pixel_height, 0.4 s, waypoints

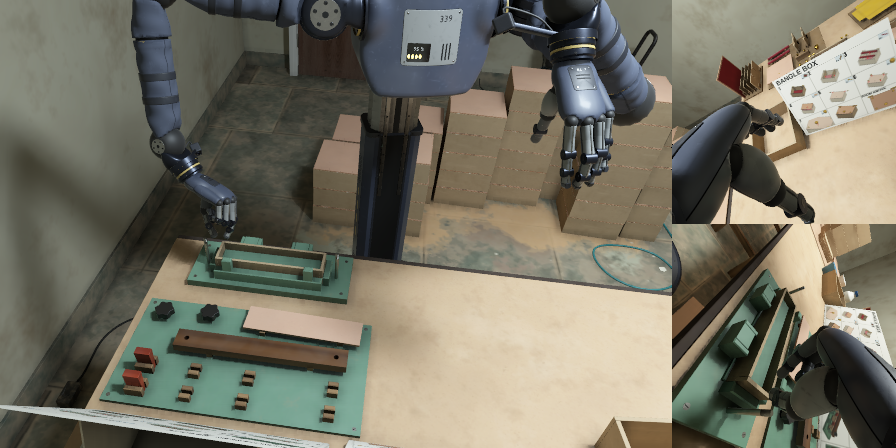R -229 805 909, 1 91 -42, 98 -8 -15, 5, tips 15 33 124, 16 61 126, 6 43 74, -10 40 66, -21 39 60. L 338 439 683, 0 100 0, -14 0 99, 96, tips 15 12 123, 21 -106 124, 4 -106 125, -13 -107 122, -28 -104 102. Base. Camera 902, 2 65 76, 100 -3 0

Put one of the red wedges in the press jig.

R213234114500508500501t500500500i499500500m500500499r500500500l501500499 L552156463 B500500500
